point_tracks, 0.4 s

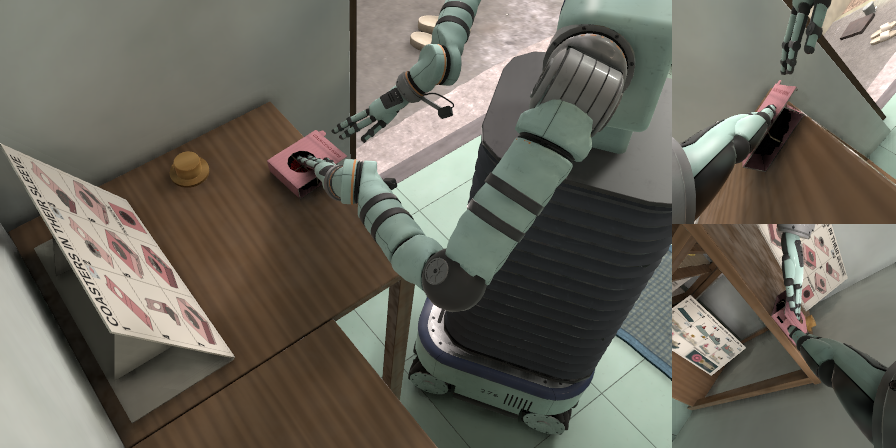R 80 -195 1499, -20 45 87, -92 23 -33, 26, tips 47 87 63, 22 121 81, 3 129 85. L -23 -58 1417, -14 52 84, 51 77 -39, 23, tips 39 -89 63, 22 -120 83, 4 -129 86. Base. Camera 1906, -2 -59 -80
0: (388.4, 95.3, 1.395)
1: (382.9, 127.9, 1.507)
2: (363.4, 132.0, 1.492)
3: (0.047, 0.087, 0.063)
4: (0.022, 0.121, 0.081)
5: (0.003, 0.129, 0.085)
10: (331.6, 157.3, 1.316)
11: (329.1, 201.8, 1.409)
12: (318.2, 185.6, 1.426)
13: (0.039, -0.089, 0.063)
14: (0.022, -0.120, 0.083)
15: (0.004, -0.129, 0.086)
base: (0.000, 0.000, 0.000)

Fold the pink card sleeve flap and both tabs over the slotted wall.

0: (372.1, 96.8, 1.352)
1: (380.5, 120.9, 1.468)
2: (360.4, 129.4, 1.463)
5: (0.003, 0.129, 0.086)
10: (330.9, 159.3, 1.324)
11: (328.9, 205.2, 1.413)
12: (318.0, 189.3, 1.431)
13: (0.040, -0.086, 0.067)
14: (0.023, -0.121, 0.081)
15: (0.004, -0.127, 0.087)
